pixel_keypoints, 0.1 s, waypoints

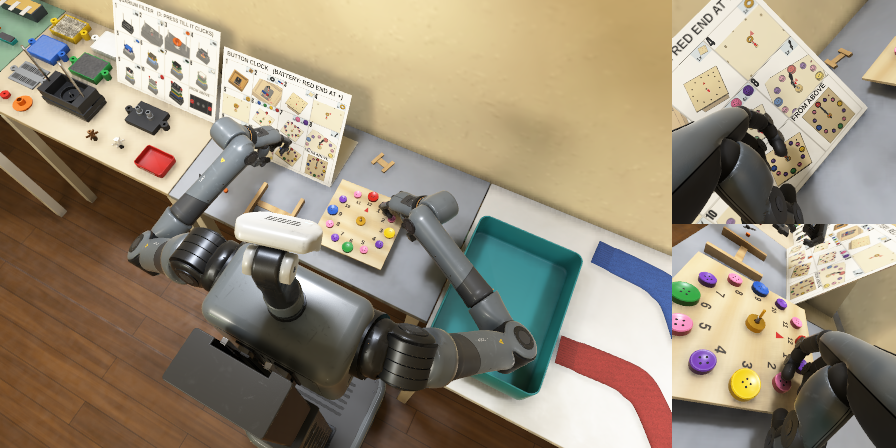R 176 -9 1378, 3 45 89, -67 -65 35, 18, tips 17 22 108, 26 70 108, 6 44 75, -13 40 66. L -182 -199 1420, 4 44 90, -70 65 -30, 18, tips 17 -23 108, 26 -70 109, 6 -44 75, -13 -40 66. Base. Camera 1283, -4 -45 -89

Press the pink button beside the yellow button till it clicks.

R564464503566503501555487504t500500500i500500501m500500500r500500499 L431361501432405499443391501t500500500i500499501m500500500r500500501 B500500500
